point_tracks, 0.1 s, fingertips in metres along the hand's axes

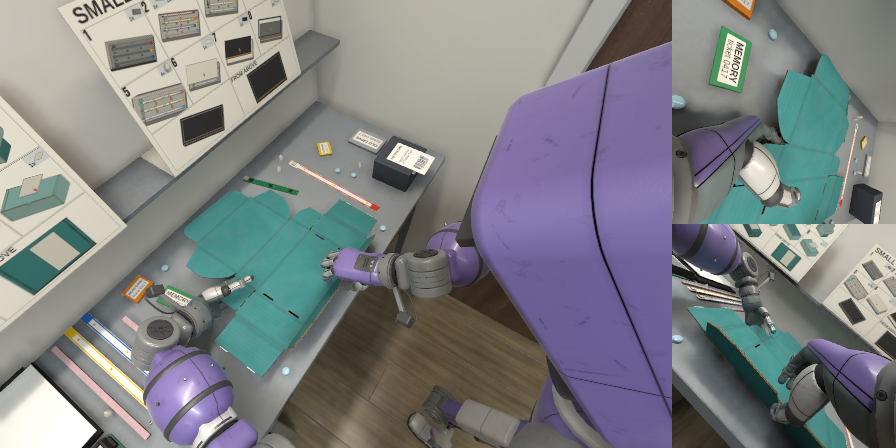R 8 124 744, -26 39 88, -89 -45 -7, 30, tips 15 24 124, 21 69 126, 4 69 125, -13 70 122. L -204 125 770, 79 -43 43, 40 -16 -90, 50, tips 15 -15 124, 21 -80 125, 4 -79 125, -12 -80 121. Base. Camera 1620, 0 -56 -83
0: (356.4, 265.1, 0.638)
1: (348.9, 285.6, 0.746)
2: (328.3, 275.6, 0.742)
3 thumb: (0.015, 0.024, 0.124)
4 index: (0.021, 0.069, 0.126)
5 middle: (0.004, 0.069, 0.125)
6 ring: (-0.013, 0.070, 0.122)
10: (191.4, 307.6, 0.718)
11: (246.4, 278.7, 0.739)
12: (241.3, 279.1, 0.802)
13 thumb: (0.015, -0.015, 0.124)
14 index: (0.021, -0.080, 0.125)
15 middle: (0.004, -0.079, 0.125)
16 ring: (-0.012, -0.080, 0.121)
base: (0.000, 0.000, 0.000)

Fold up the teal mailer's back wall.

0: (355.2, 259.0, 0.624)
1: (348.6, 280.0, 0.732)
2: (326.6, 272.7, 0.726)
4 index: (0.020, 0.070, 0.125)
10: (191.6, 307.7, 0.720)
11: (246.4, 278.8, 0.739)
12: (241.4, 279.1, 0.802)
13 thumb: (0.015, -0.015, 0.125)
14 index: (0.021, -0.079, 0.125)
15 middle: (0.004, -0.080, 0.125)
16 ring: (-0.013, -0.081, 0.121)
